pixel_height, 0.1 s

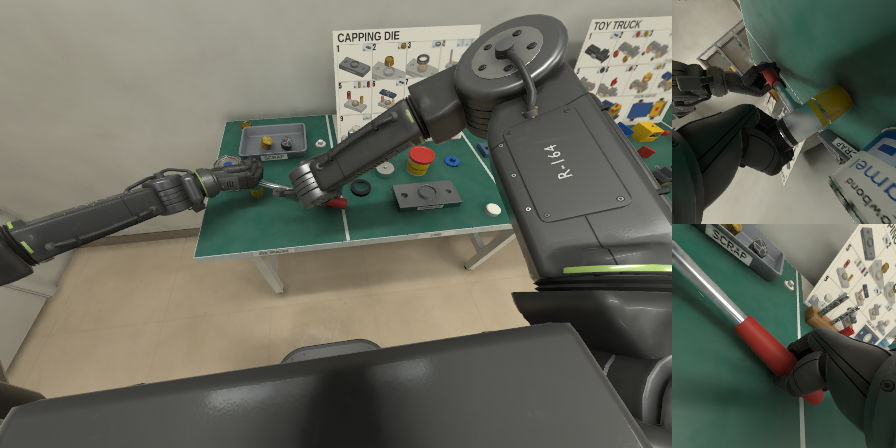R -30 479 379, 1 100 0, 22 0 97, 0, tips 12 33 103, 19 46 104, 4 44 102, -9 37 47, -18 35 43. L -203 401 443, 22 15 96, -96 -13 24, 0, tips 13 -35 101, 18 -44 102, 4 -35 101, -9 -36 47, -19 -35 42. Base. Camera 491, 0 84 55, 100 0 0

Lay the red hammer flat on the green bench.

R323203013500498500500t503511496i500499500m500494496r500500500l500500500 L254165091500501500500t502475486i498517492m499509493r500500500l500500500 B500500500
